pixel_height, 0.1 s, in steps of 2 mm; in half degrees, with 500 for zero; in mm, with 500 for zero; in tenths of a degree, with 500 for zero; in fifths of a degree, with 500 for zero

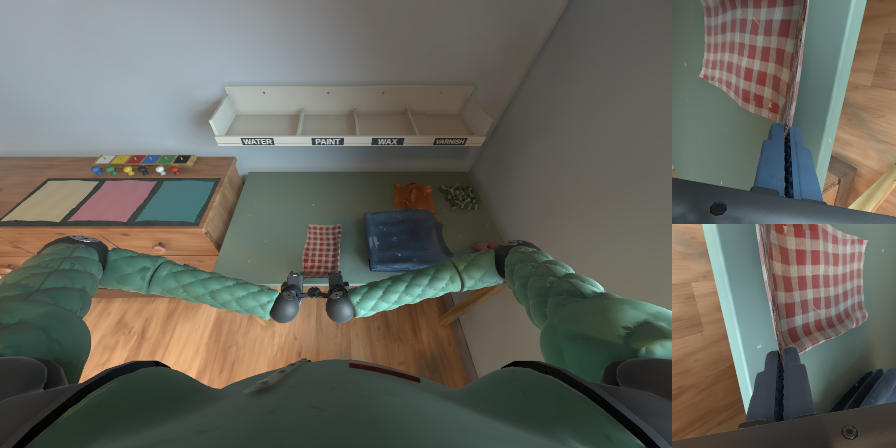R -8 810 363, -10 67 74, -9 -74 66, 3. L -132 813 365, 9 67 74, -9 75 -66, 3. Base. Head 0 52. Camera 1621, 0 79 61, 100 0 0

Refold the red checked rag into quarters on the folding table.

R333273414483500500503 L301273412483500500497 B500500500
